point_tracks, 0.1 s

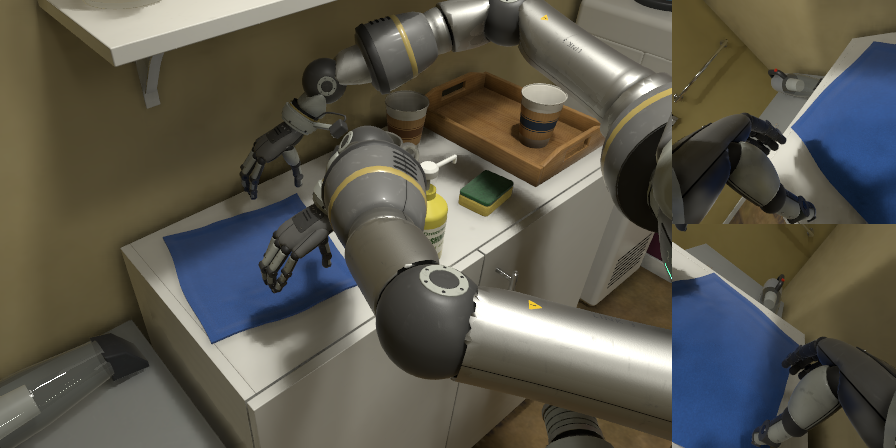R -105 -65 1038, -2 78 63, -92 24 -32, 70, tips 13 -2 105, 18 81 106, 3 81 105, -10 82 102, -24 82 89. L -53 64 850, 1 77 64, 93 -25 28, 70, tips 13 2 105, 18 -80 105, 3 -81 105, -10 -82 102, -24 -81 89. Camera 696, -1 -77 -64
0: (271.1, 125.2, 0.962)
1: (298.8, 180.2, 1.052)
2: (249.6, 191.6, 1.023)
3: (0.013, -0.002, 0.105)
4: (0.018, 0.081, 0.106)
5: (0.003, 0.081, 0.105)
6: (-0.010, 0.082, 0.102)
7: (-0.024, 0.082, 0.089)
10: (293.5, 201.3, 0.774)
11: (327.5, 259.5, 0.863)
12: (268.0, 276.3, 0.838)
13: (0.013, 0.002, 0.105)
14: (0.018, -0.080, 0.105)
15: (0.003, -0.081, 0.105)
16: (-0.010, -0.082, 0.102)
17: (-0.024, -0.081, 0.089)

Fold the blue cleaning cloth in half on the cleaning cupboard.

0: (254.7, 135.1, 0.964)
1: (284.1, 188.2, 1.055)
2: (235.1, 201.1, 1.025)
4: (0.018, 0.080, 0.105)
6: (-0.010, 0.081, 0.102)
10: (285.9, 206.7, 0.797)
11: (319.3, 261.9, 0.888)
12: (262.0, 280.2, 0.860)
14: (0.018, -0.081, 0.105)
15: (0.003, -0.082, 0.105)
17: (-0.024, -0.082, 0.089)
